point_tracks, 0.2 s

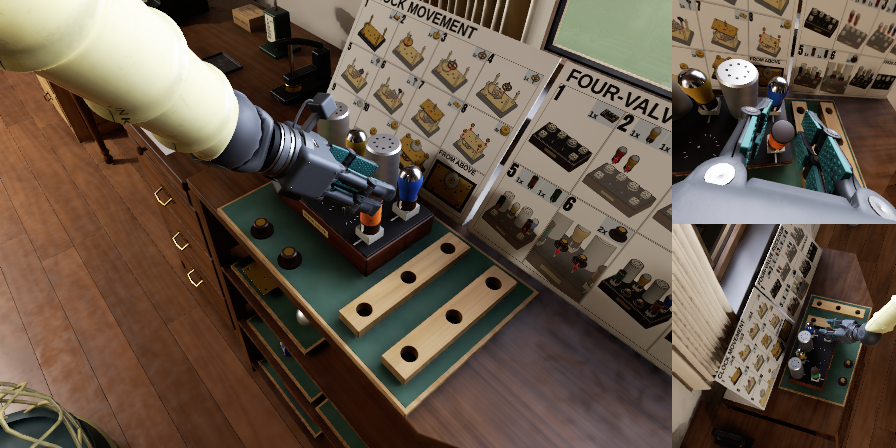R 42 -54 644, 72 21 66, 38 67 -63, 42. Camera 596, -1 -68 -73
0: (299.3, 159.1, 0.565)
1: (356.2, 171.6, 0.664)
2: (374.8, 199.0, 0.625)

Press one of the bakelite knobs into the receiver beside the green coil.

0: (279.8, 145.1, 0.552)
1: (337.8, 159.7, 0.653)
2: (357.8, 185.7, 0.615)
